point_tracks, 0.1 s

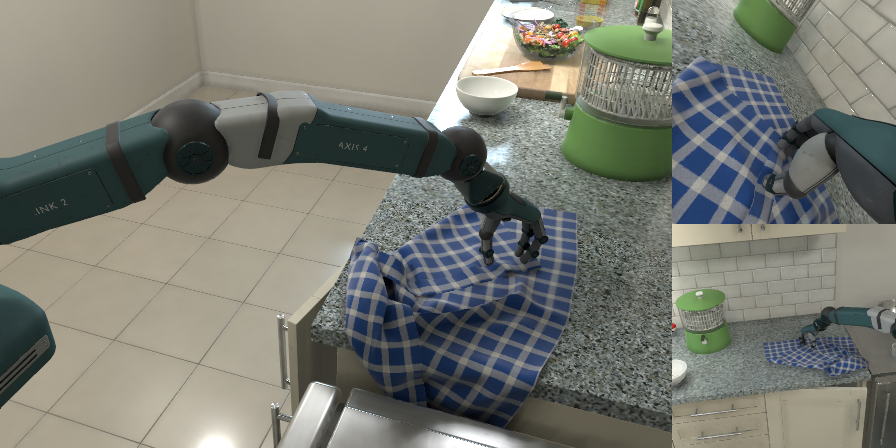R 274 49 996, 1 83 56, 96 -17 23, 41, tips 15 19 124, 22 75 126, 4 75 126. Camera 1523, 1 -84 -55
0: (516.3, 189.6, 0.929)
1: (487.8, 257.2, 0.989)
2: (522.0, 250.4, 1.003)
3: (0.015, 0.019, 0.124)
4: (0.022, 0.075, 0.126)
5: (0.004, 0.075, 0.126)

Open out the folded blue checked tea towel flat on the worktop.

0: (516.2, 189.6, 0.929)
1: (487.8, 257.3, 0.988)
2: (522.0, 250.6, 1.003)
4: (0.022, 0.075, 0.125)
